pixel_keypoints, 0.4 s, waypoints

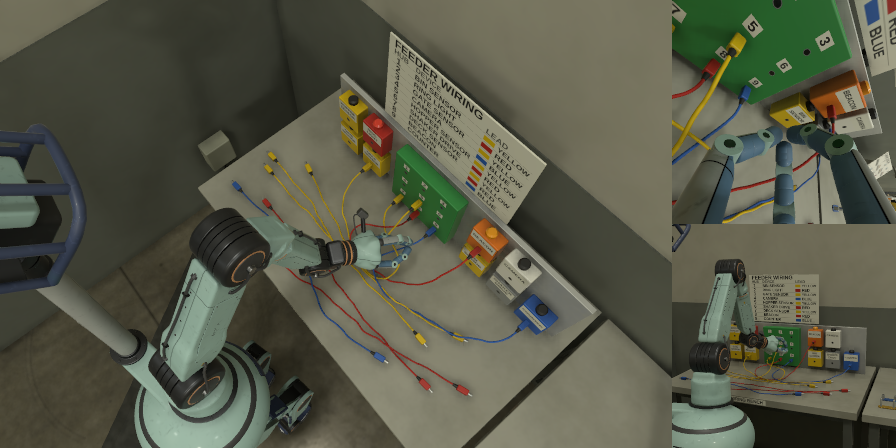R 174 53 1259, 91 -9 41, 39 53 -75, 6, tips 0 -10 147, 10 6 146, -10 6 147. Base. Camera 1343, -5 -40 -92

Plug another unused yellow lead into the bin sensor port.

R535566485577573477580580481t500500501i498499500m501499500 B500500500
